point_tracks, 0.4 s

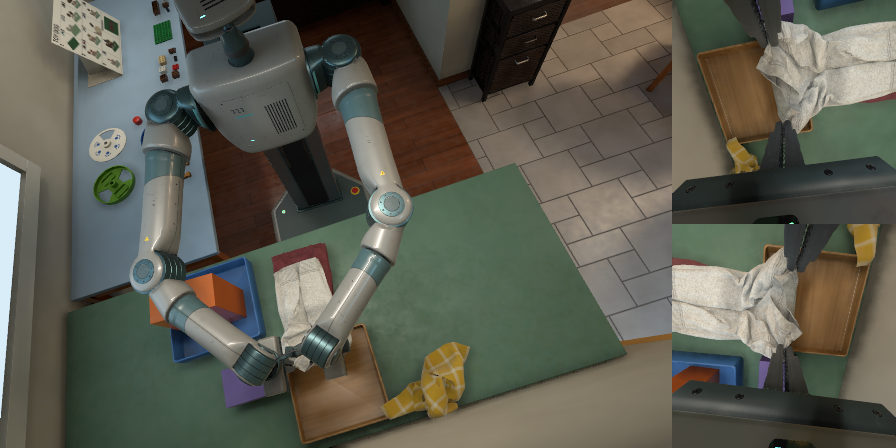R -130 395 1026, 16 37 91, 23 89 -40, 4. L 10 354 1020, 16 37 92, -23 -89 40, 4. Base. Camera 1244, -16 -37 -91
0: (274.7, 364.6, 0.916)
1: (287.4, 361.0, 1.031)
2: (289.0, 370.1, 1.021)
10: (331.3, 349.1, 0.910)
11: (337.5, 347.2, 1.024)
12: (339.5, 356.0, 1.015)
base: (0.000, 0.000, 0.000)

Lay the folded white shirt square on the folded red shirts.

0: (281.2, 371.8, 0.944)
1: (293.0, 368.5, 1.057)
2: (294.3, 375.8, 1.049)
10: (335.6, 357.0, 0.935)
11: (341.4, 355.1, 1.049)
12: (343.1, 362.5, 1.041)
